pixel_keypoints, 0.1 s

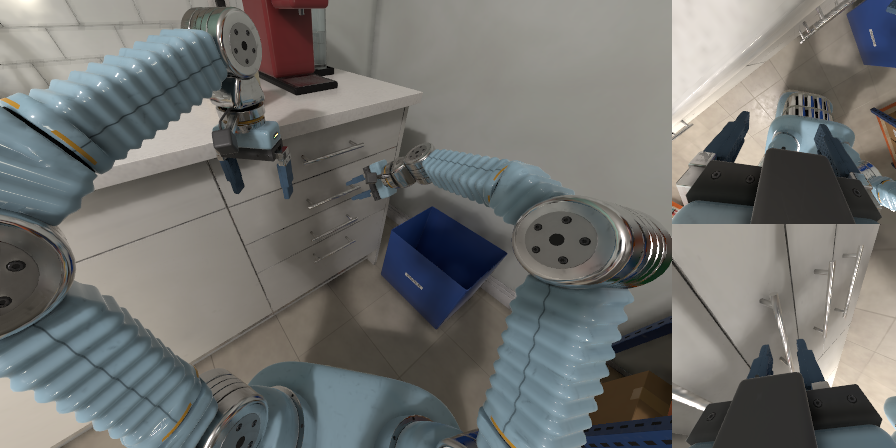R 55 -104 679, -67 15 73, 37 91 15, 36. L -145 -72 445, 0 72 69, 99 12 -12, 94. Camera 1092, 0 -72 -69

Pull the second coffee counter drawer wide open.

R542434533 L410352500454449500400441500
